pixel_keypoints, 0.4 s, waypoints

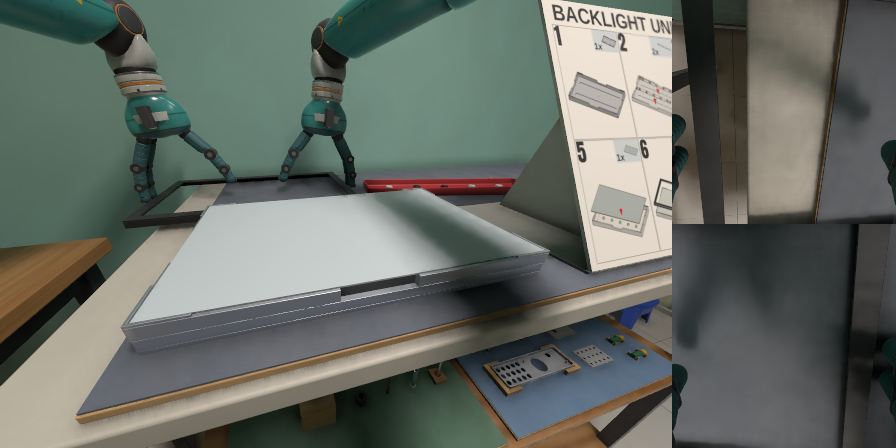R -37 -101 487, -13 91 39, 96 1 29, 126, tips 0 -75 146, 12 73 147, -12 74 147. L -281 -76 428, 14 87 47, 96 -25 16, 126, tips 0 75 145, 12 -73 147, -12 -74 147. Base. Head -14 26. Camera 978, 0 -90 -44

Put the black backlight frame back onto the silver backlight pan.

R484342497444428498509435498t500501500i500500500m500500501 L327340508397430509318455506t500500500i500500500m500500500 B500500500
